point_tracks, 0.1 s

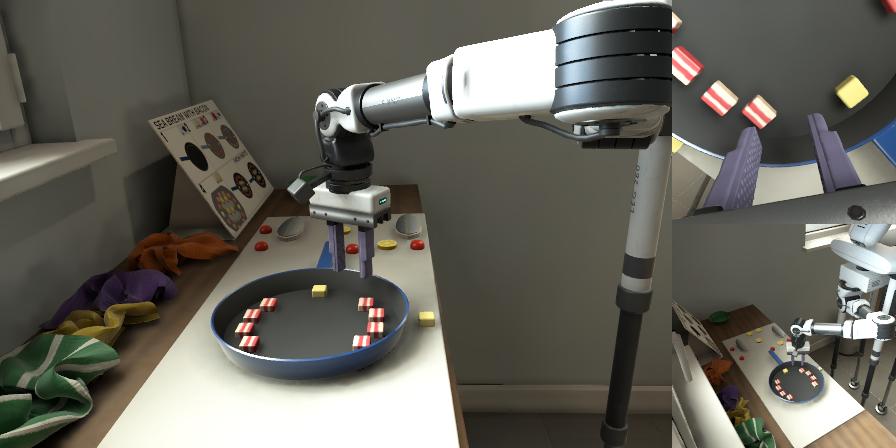R 24 62 801, 6 95 31, -81 -14 57, 37. Base. Camera 391, -6 -95 -31
0: (347.5, 185.9, 0.764)
1: (367.7, 268.4, 0.785)
2: (335.7, 261.1, 0.818)
base: (0.000, 0.000, 0.000)

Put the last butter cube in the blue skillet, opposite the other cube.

0: (372.5, 185.7, 0.741)
1: (388.8, 272.8, 0.755)
2: (363.9, 261.2, 0.801)
